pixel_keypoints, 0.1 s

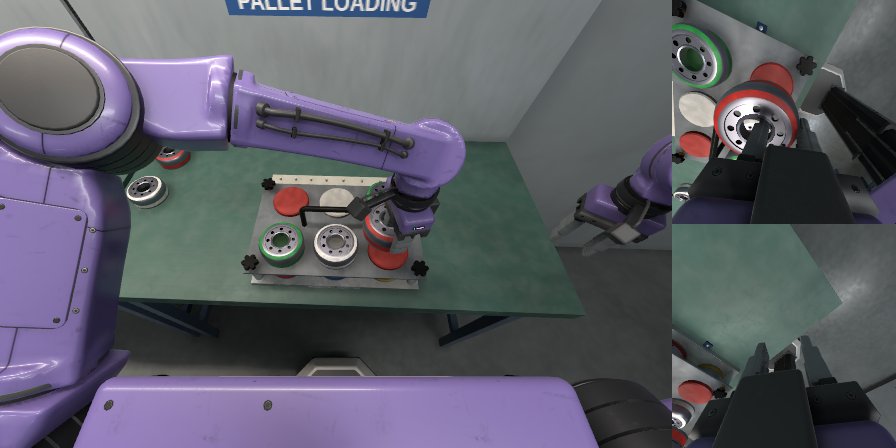R 470 33 516, 0 54 84, 83 48 -31, 48. L 112 25 499, -1 55 84, 18 83 -54, 39. Base. Head 0 57. Camera 646, 0 -54 -84

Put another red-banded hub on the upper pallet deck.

R792469499 L575486593565550585558520568 B500500500
